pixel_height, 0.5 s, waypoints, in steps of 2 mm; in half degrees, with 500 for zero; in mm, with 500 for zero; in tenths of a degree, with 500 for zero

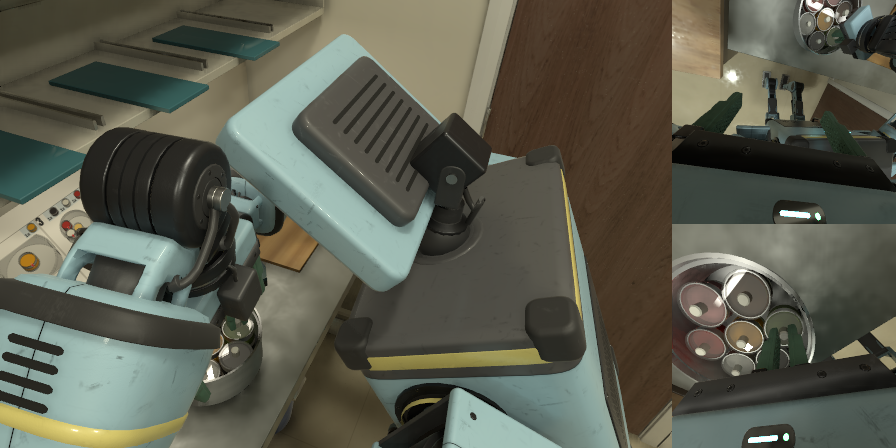R -154 658 537, 0 100 0, 79 0 61, 13. L -94 376 290, 6 98 20, 32 -21 92, 110. Base. Camera 1582, 2 63 78, 100 -4 0

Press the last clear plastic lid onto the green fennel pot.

R236320461500500500494 L227332603 B500500500
